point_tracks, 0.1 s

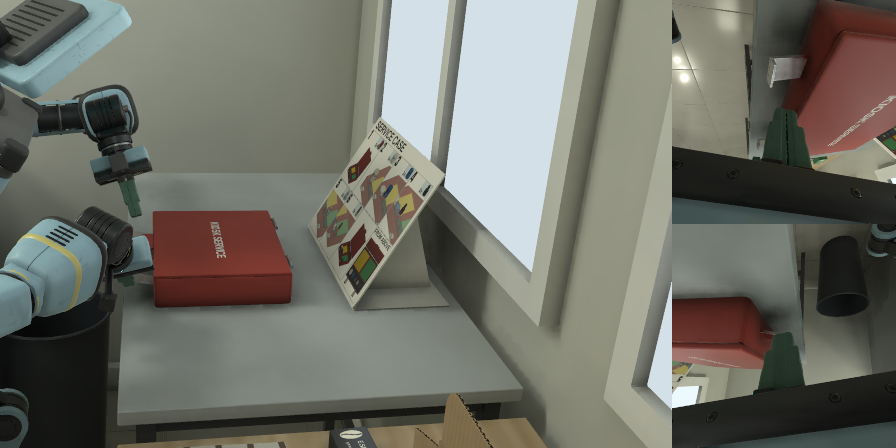R -365 96 1449, -4 38 92, -97 22 -14, 0. L -407 -27 1675, 30 95 -7, 95 -29 11, 0. Base. Camera 1533, 7 -93 -36
0: (112.9, 254.2, 1.339)
1: (132.5, 276.7, 1.451)
2: (121.1, 279.3, 1.448)
10: (117.5, 153.8, 1.684)
11: (139.1, 208.3, 1.677)
12: (129.4, 211.2, 1.674)
base: (0.000, 0.000, 0.000)

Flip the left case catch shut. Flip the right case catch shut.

0: (112.9, 254.1, 1.339)
1: (133.0, 276.5, 1.451)
2: (120.6, 279.4, 1.448)
10: (118.6, 153.0, 1.711)
11: (137.3, 206.6, 1.695)
12: (127.5, 209.1, 1.692)
